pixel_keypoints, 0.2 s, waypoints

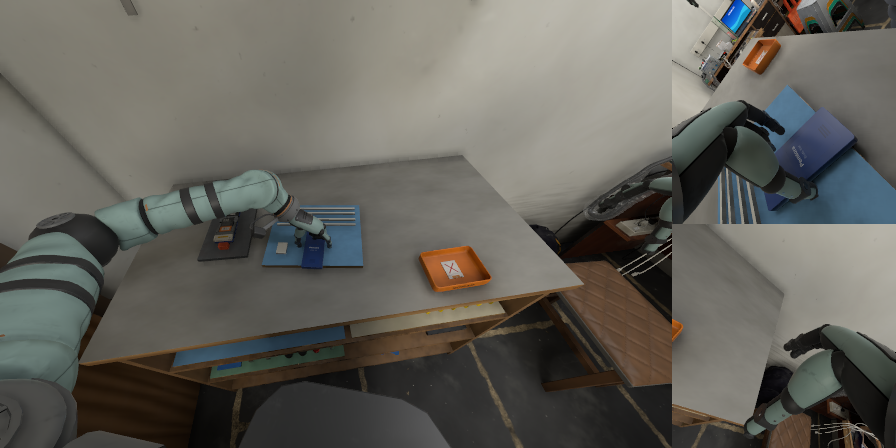R 488 0 375, 2 66 75, 15 -75 65, 81, tips 13 -10 103, 18 89 104, 3 90 105. L -57 54 586, 2 66 75, -100 -2 5, 45, tips 12 0 105, 13 -79 105, 5 -36 63. Base. Head 8 41. Camera 509, -2 -66 -75

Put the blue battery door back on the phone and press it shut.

R869406500811535499769467500 L472486512464532511492533510t500500499i500500500m500500500 B500500500
